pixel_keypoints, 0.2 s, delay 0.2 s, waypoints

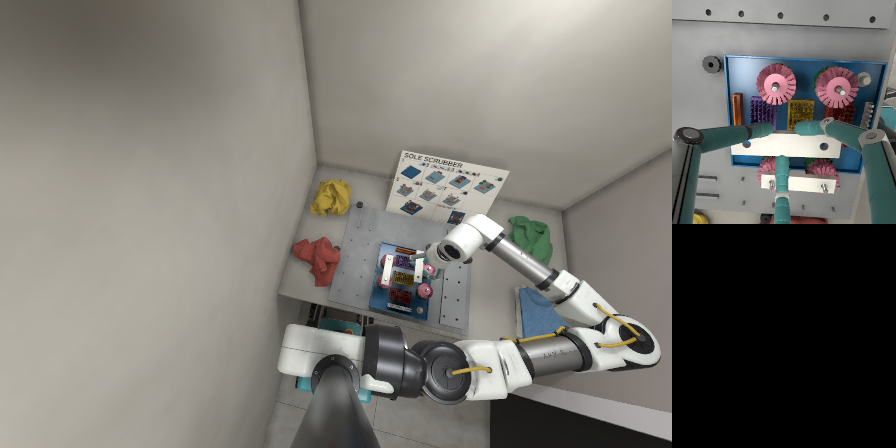R 315 154 980, -5 35 93, -66 69 -30, 31, tips 0 -20 199, 17 10 199, -24 12 201. Base. Camera 1916, -1 -40 -92

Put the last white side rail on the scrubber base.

R609567503598571500592582505t500504499i492499498m511494497 B500500500
